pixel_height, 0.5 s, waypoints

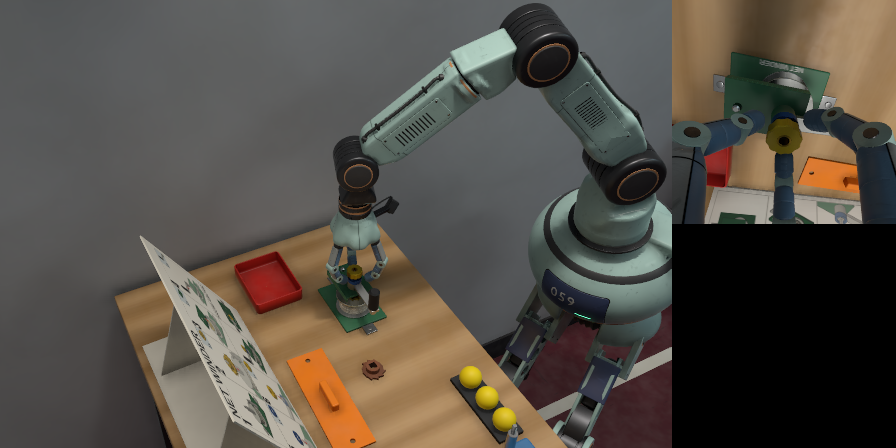R 33 1016 1049, 1 100 -1, 15 -1 -99, 39, tips 0 -27 146, 24 14 147, -24 14 146. Base. Camera 1118, 0 65 76, 100 0 0

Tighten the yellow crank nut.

R354270102500369501490t500504500i495497500m504498500 B500500500
